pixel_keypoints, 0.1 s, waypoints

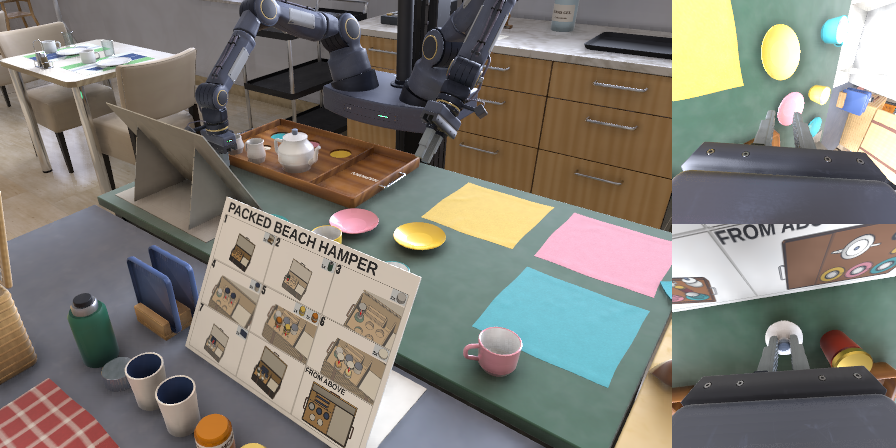R -333 -160 1615, 4 86 51, -72 -33 61, 16. L 216 -169 1339, -44 90 2, -58 -27 -77, 25. Base. Camera 711, -3 -86 -51

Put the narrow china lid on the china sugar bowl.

R380342490388402493385399487 L608331500582391500590401500 B500500500
